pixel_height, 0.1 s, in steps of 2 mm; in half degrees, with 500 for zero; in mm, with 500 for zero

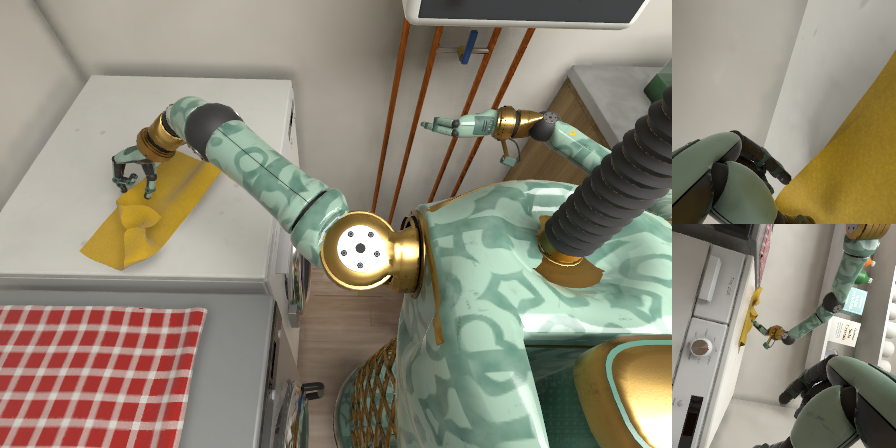R 215 490 581, -63 42 65, -77 -38 -51, 28, tips 13 11 104, 13 68 106, 5 37 62. L -390 555 447, -22 90 -38, 97 16 -19, 21, tips 12 -15 105, 13 -62 106, 6 -37 63. Camera 1439, 2 83 56, 100 -2 0

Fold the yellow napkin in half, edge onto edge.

R434123475500500500501t500500500i500501500m500500500 L135179453503498503499t500500499i500499500m500500500
